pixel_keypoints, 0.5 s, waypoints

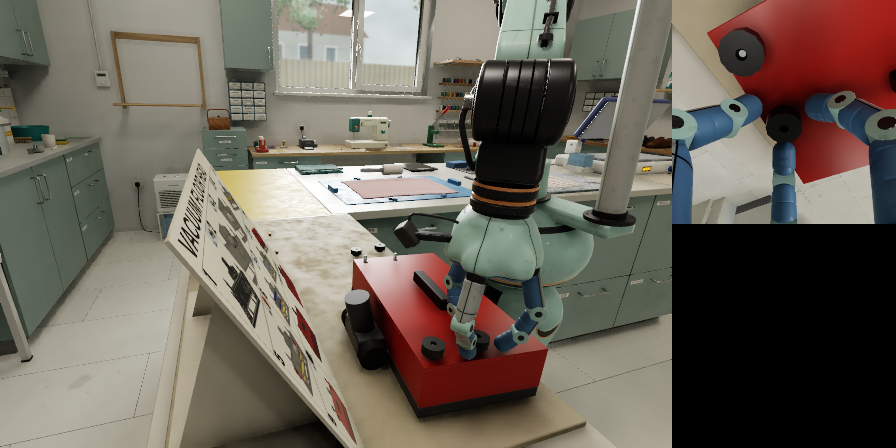R 162 127 405, -2 94 33, 67 -23 71, 36, tips 0 -26 146, 22 13 147, -23 13 147. Base. Camera 353, 2 -94 -33

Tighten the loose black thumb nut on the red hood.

R657518500632676513646652488t500506501i493496500m507496500 B500500500
